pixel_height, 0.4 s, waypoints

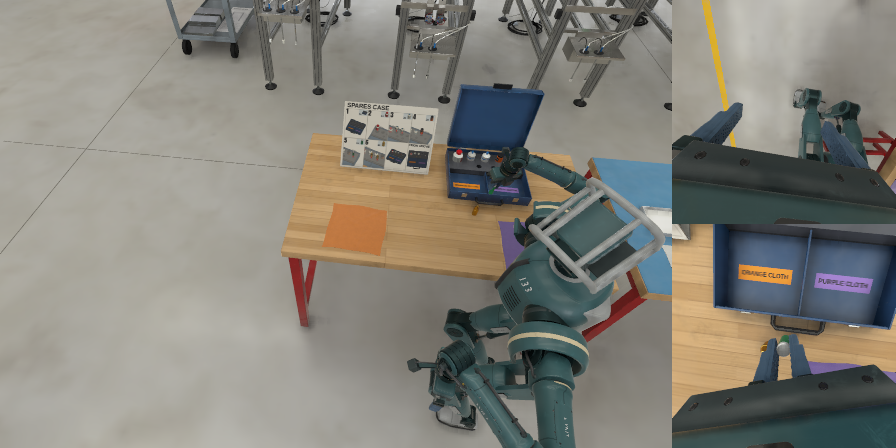R 650 1134 1093, -6 97 25, 98 1 21, 16. L 268 1055 289, 0 100 0, 31 0 95, 110. Base. Camera 1272, 0 79 62, 100 0 0

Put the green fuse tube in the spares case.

R493185138500500500495 L436383216500500500500 B483497500
